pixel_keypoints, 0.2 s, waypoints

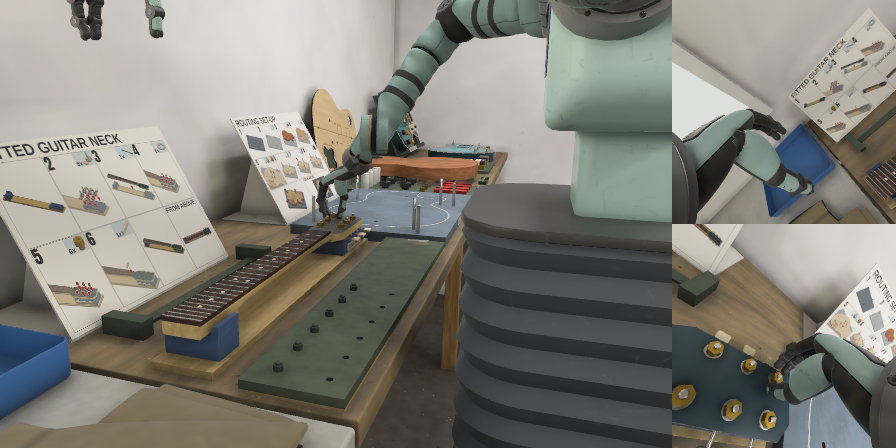R -6 -24 1240, 0 97 24, -79 -15 60, 20, tips 13 23 104, 20 56 105, 5 56 105. L -226 -208 599, 0 97 24, 94 8 -33, 70, tips 12 2 105, 18 -80 105, 3 -81 105. Base. Camera 329, 0 -97 -24

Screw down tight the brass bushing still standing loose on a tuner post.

R496401500507483505486481496t500500500i500500500m500500500 L276089500322204500253207500t500500500i500500500m500500500 B500500500
